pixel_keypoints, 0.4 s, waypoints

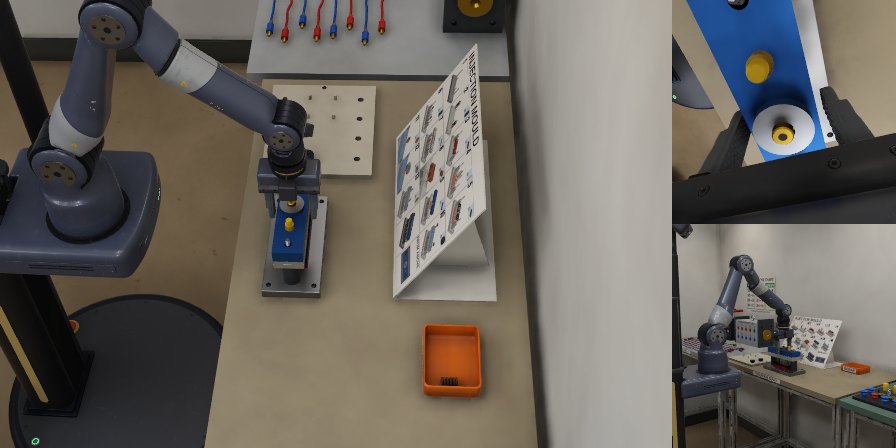R -81 -25 1866, 3 64 77, 100 2 -6, 67. Base. Camera 1523, -4 -64 -77

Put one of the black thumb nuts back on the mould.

R449384480431453479477450482
